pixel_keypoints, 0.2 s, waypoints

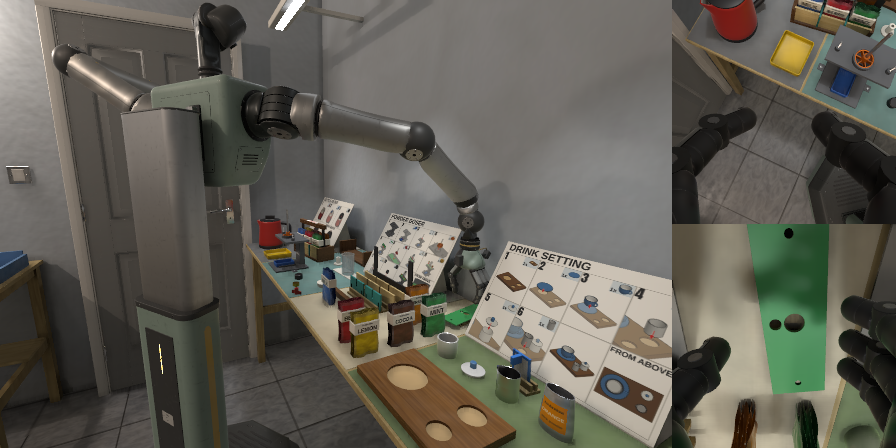R 422 221 1033, 2 99 17, 54 13 -83, 72, tips 0 -45 145, 23 44 147, 0 44 147, -23 44 147. L -548 -301 1455, 45 67 60, 73 12 -68, 36, tips 0 28 145, 23 -102 129, 0 -26 147, -23 -100 132. Base. Camera 1296, -1 -98 -19

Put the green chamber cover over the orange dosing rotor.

R634559504621607500644619508m500500500r500500500 L360367500382399500376400500t500500500i500499500m500500500r500497497 B500500500
